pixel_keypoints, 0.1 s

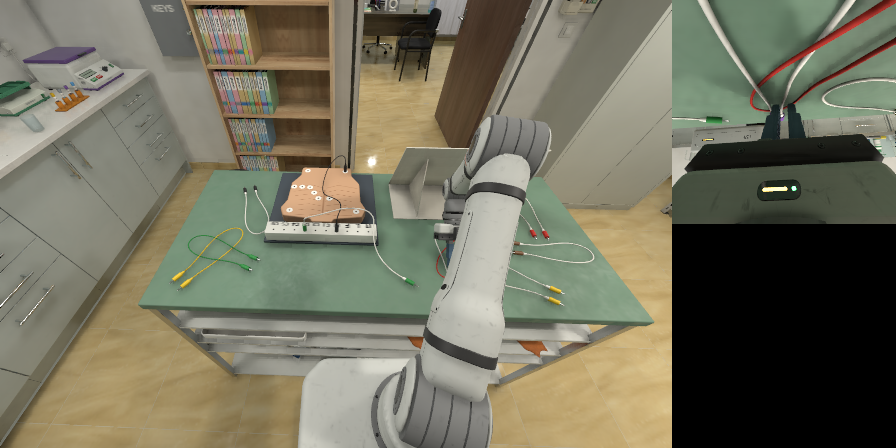R 355 121 793, -2 100 6, 100 2 -1, 10. Base. Head 0 48. Camera 690, 0 -67 -74

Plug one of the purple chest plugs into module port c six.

R617500504611559504621559504 B500500500
